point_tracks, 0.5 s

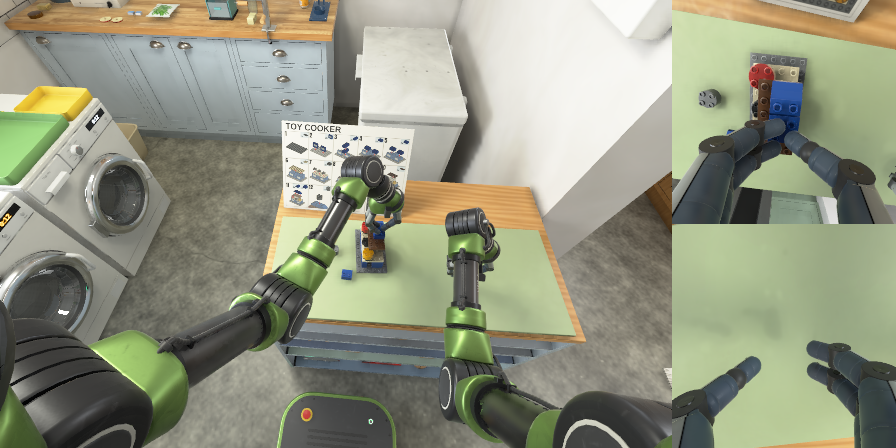R 371 136 884, 0 56 83, -99 -11 8, 42, tips 0 -30 145, 12 29 146, -12 29 146. L 129 9 877, 0 57 82, 100 1 0, 1, tips 0 9 145, 12 -8 146, -12 -9 146. Base. Camera 884, 0 -56 -83
0: (479.3, 249.7, 0.785)
1: (474.1, 271.4, 0.882)
2: (452.1, 268.7, 0.886)
3: (0.000, -0.030, 0.145)
4: (0.012, 0.029, 0.146)
5: (-0.012, 0.029, 0.146)
10: (385.7, 199.7, 0.778)
11: (383.4, 226.1, 0.877)
12: (376.2, 226.0, 0.877)
13: (0.000, 0.009, 0.145)
14: (0.012, -0.008, 0.146)
15: (-0.012, -0.009, 0.146)
base: (0.000, 0.000, 0.000)

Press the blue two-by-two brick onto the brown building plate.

0: (479.2, 249.7, 0.785)
1: (474.1, 271.3, 0.882)
2: (452.1, 268.7, 0.886)
10: (384.2, 203.3, 0.791)
11: (382.5, 228.9, 0.890)
12: (374.6, 228.8, 0.890)
13: (0.000, 0.010, 0.145)
14: (0.012, -0.010, 0.147)
